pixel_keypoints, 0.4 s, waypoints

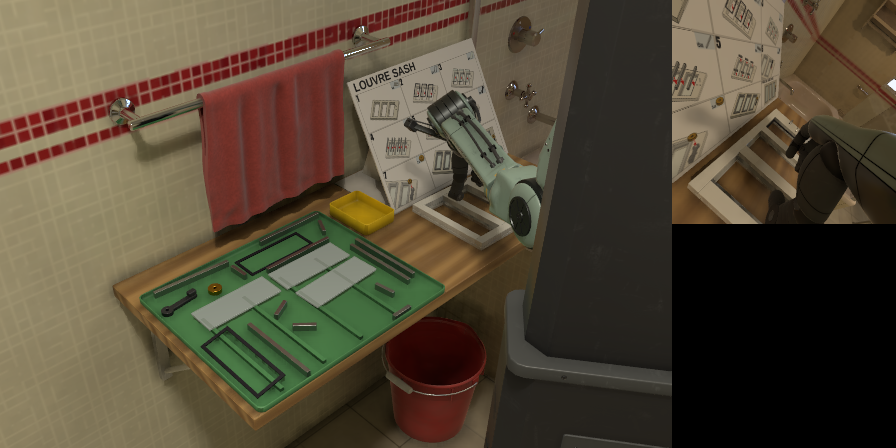R 284 -70 1489, 2 82 57, 69 -43 59, 35, tips 21 19 135, 21 94 137, 8 52 89, -14 48 80. Base. Camera 832, 0 -84 -55

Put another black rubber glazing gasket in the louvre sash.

R580407453570490458585475455t500500499i500500500m500500499r500500500 B500500500
